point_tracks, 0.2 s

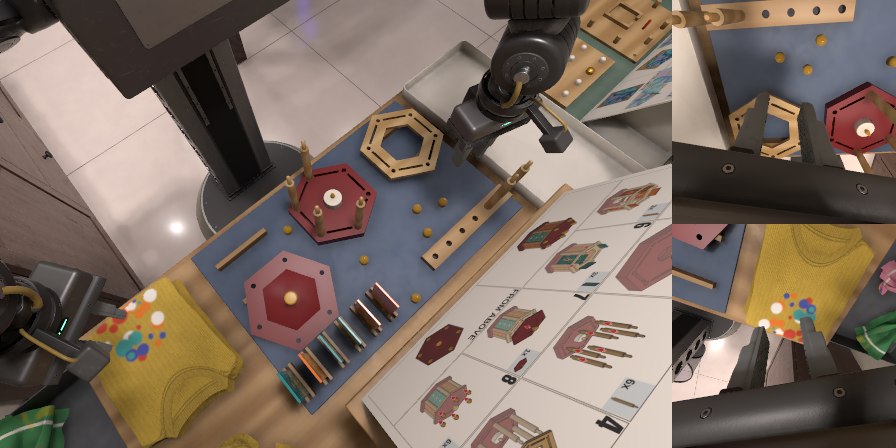R -289 133 448, 1 36 93, -23 91 -35, 31. L 214 -114 574, 1 36 93, -90 41 -15, 29. Base. Camera 703, -1 -36 -93
0: (27.8, 318.4, 0.336)
1: (114.5, 308.6, 0.457)
2: (96.1, 349.9, 0.439)
10: (498.8, 102.3, 0.462)
11: (454.9, 158.3, 0.571)
12: (480.4, 146.9, 0.578)
base: (0.000, 0.000, 0.000)

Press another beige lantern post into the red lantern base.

0: (27.9, 318.3, 0.336)
1: (114.5, 308.6, 0.457)
2: (96.2, 349.8, 0.439)
10: (523.1, 96.9, 0.466)
11: (476.2, 155.1, 0.574)
12: (498.7, 140.8, 0.583)
